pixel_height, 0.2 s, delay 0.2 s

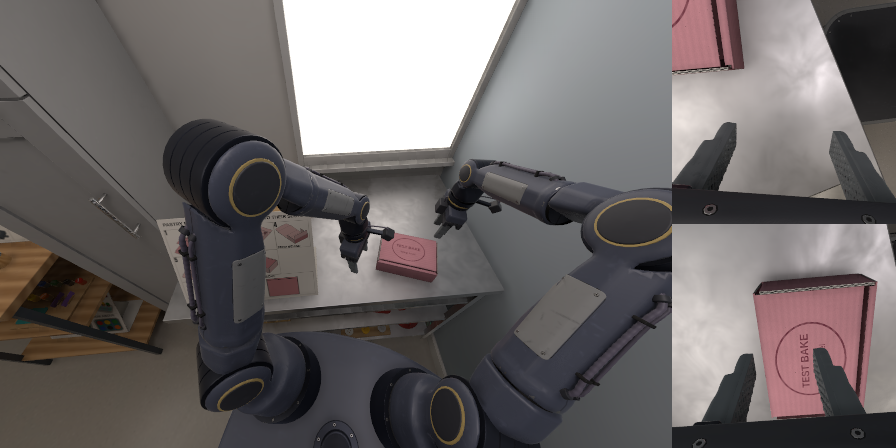R 327 571 433, -8 100 2, -25 0 -97, 44. L 70 597 339, 17 99 -4, -42 3 -91, 72. Base. Head 12 52. Camera 739, 0 79 62, 100 0 0

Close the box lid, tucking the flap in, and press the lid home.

done
